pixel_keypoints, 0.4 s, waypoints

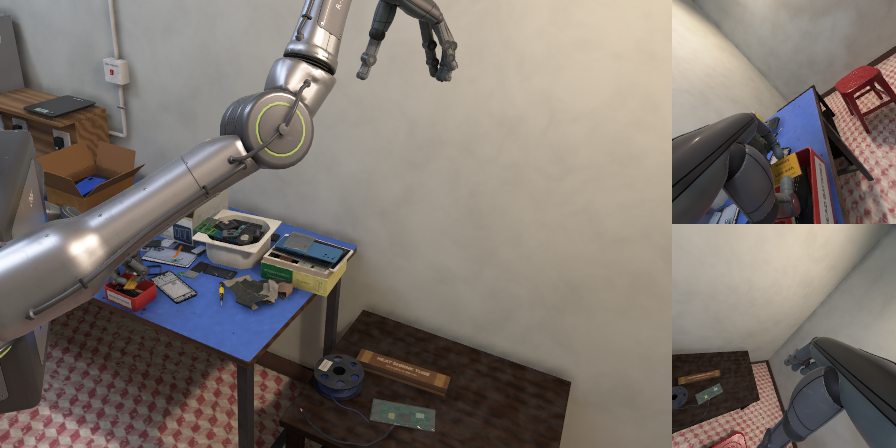R 110 -260 978, -7 88 48, 94 -10 31, 114, tips 18 -13 147, 25 124 148, 5 125 149, -15 125 145, -33 123 122. L -582 171 1666, 24 82 52, -96 12 24, 16, tips 20 -32 128, 21 -78 130, 8 -53 77, -12 -50 68, -26 -49 62. Camera 1054, 7 -87 -48

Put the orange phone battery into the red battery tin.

R573158500527271500599269500 L280546507296595505302594508t499496498i501505498m500500500r500500500l500500500
